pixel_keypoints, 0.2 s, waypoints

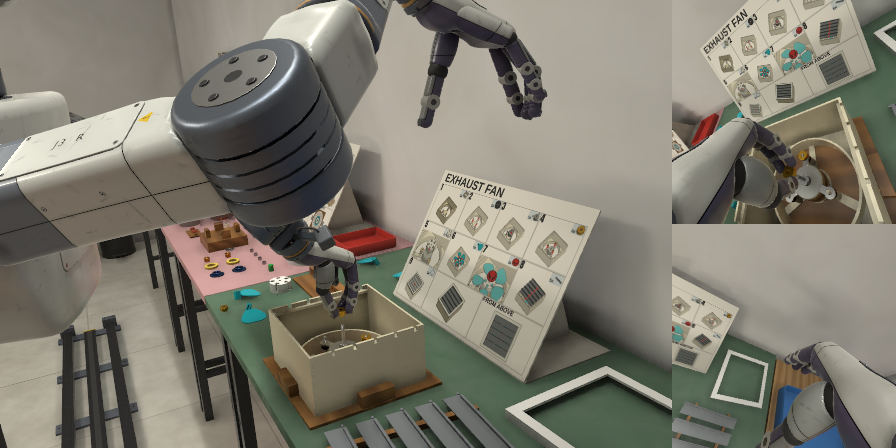R 160 -129 669, 8 95 29, 98 -13 14, 96, tips 15 -12 123, 21 106 124, 4 106 125, -13 107 122, -28 104 102. L 6 138 963, 12 94 32, -71 31 -63, 9, tips 15 -34 124, 24 -58 126, 6 -58 125, -10 -42 56, -22 -41 51. Base. Camera 1346, -8 -95 -29

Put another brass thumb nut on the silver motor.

R635167499589341499683326499t500500500 L494555484499659488507651483t503488496i498508497m500504498r500500500l501501501 B500500500
